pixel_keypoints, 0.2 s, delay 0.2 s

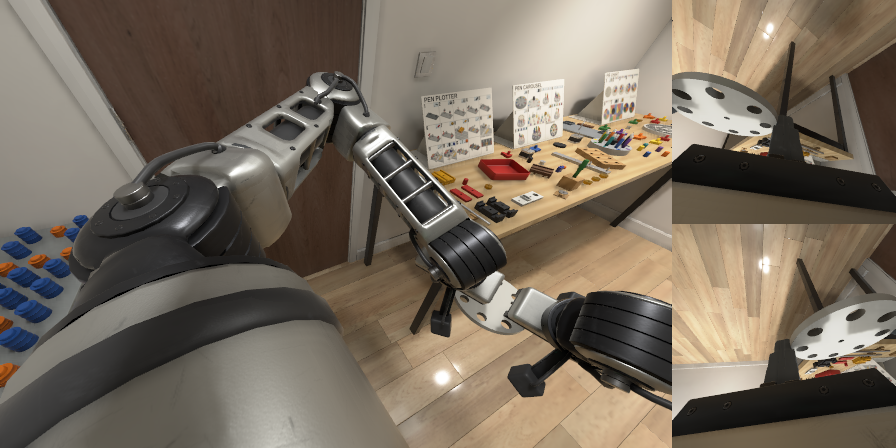R 327 166 366, 38 34 86, -73 -45 51, 0. L 222 104 435, 37 34 87, -75 -45 49, 0. Base. Head 58 42. Camera 1272, 0 -74 -67

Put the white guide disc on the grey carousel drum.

R735656500705656499687641505 L620563497607573500621585493 B513500498 E500500
